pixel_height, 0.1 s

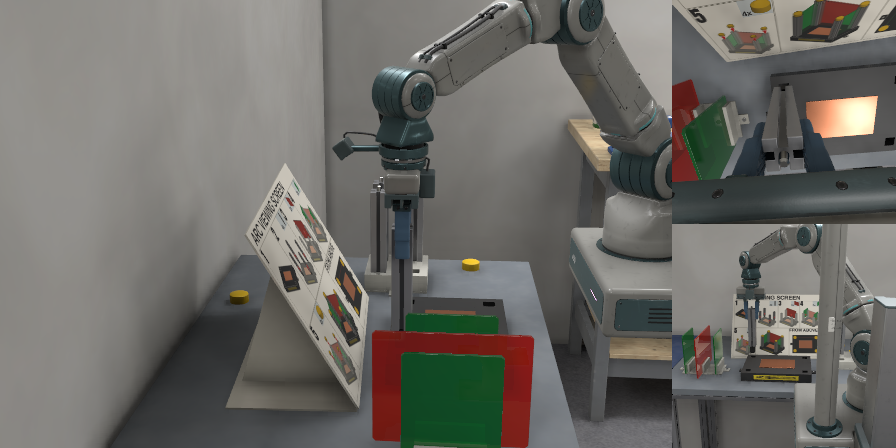R 91 404 1191, 0 100 1, 12 -1 99, 30. Base. Camera 619, 0 30 96, 100 2 0

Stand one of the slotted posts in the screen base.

R403248210500500500490 B500500500
